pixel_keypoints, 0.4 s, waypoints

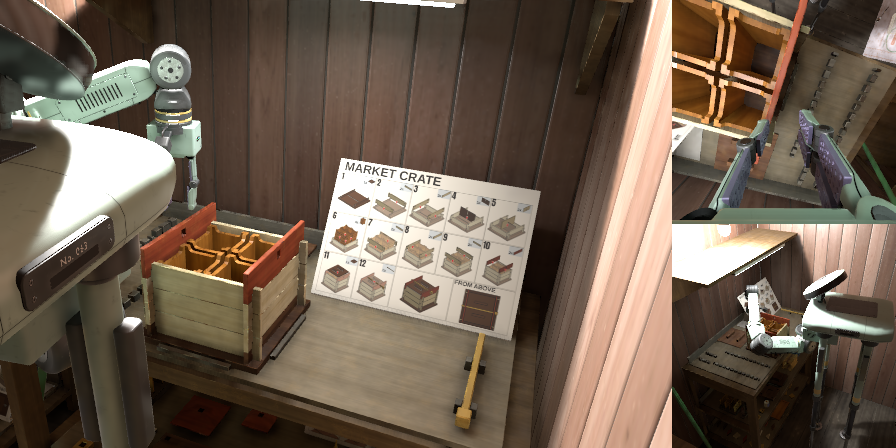R -299 -48 1094, -6 91 42, -100 -7 1, 38. Base. Camera 663, 6 -91 -41

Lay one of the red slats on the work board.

R340377474356474468332467481 B500500500
